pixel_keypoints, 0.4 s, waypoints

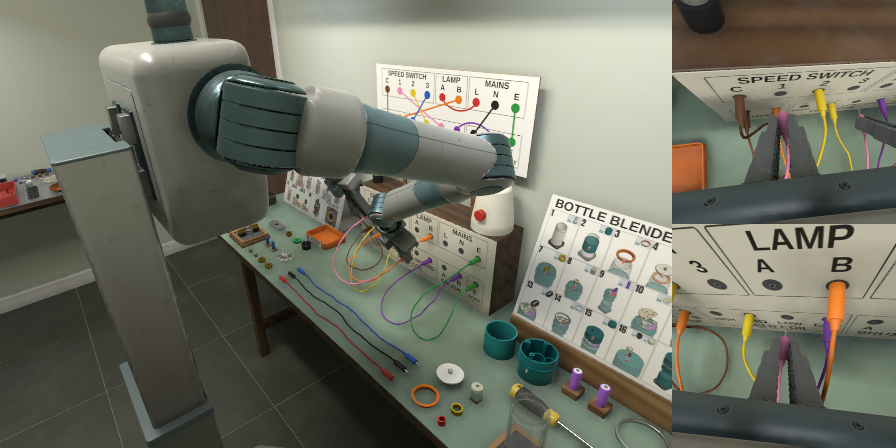R 208 97 1285, 34 51 79, 58 55 -60, 11. L 103 -33 1375, 57 65 50, 55 15 -82, 11. Camera 1592, -7 -89 -45

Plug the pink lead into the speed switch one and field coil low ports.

R560517502568543499572549505 L511444502534483505530482499
